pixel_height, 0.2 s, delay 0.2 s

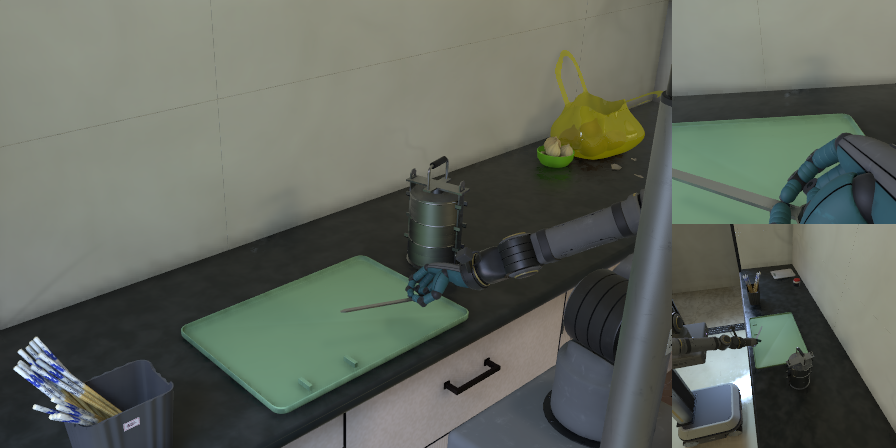R 130 734 1227, -69 67 -25, -32 2 95, 0, tips 15 35 89, 15 53 91, 5 38 53. Base. Camera 819, 0 43 90, 100 1 0

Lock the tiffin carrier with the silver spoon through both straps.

R447276109499527499501t500504498i501497498m500500501 B500500500
